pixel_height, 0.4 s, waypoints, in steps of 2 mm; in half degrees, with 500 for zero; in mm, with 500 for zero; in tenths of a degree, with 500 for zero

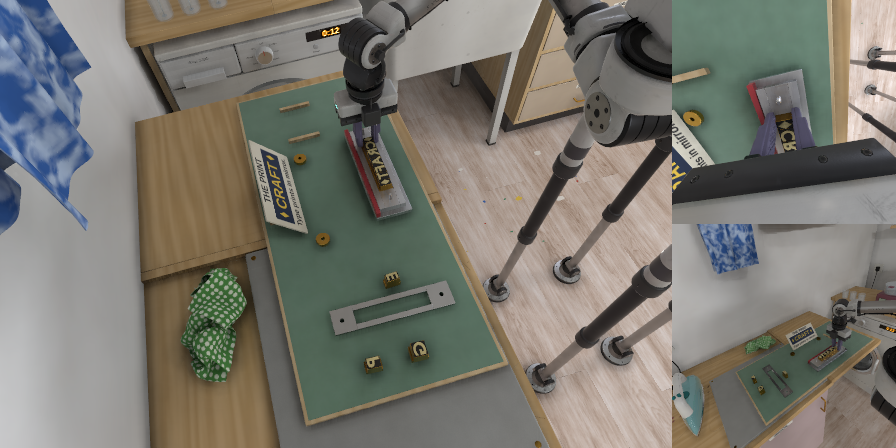R 6 704 652, 0 100 0, 97 0 26, 23. Base. Camera 1624, -7 84 53, 100 8 0

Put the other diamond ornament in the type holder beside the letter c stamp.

R366137460500500500515 B500500500
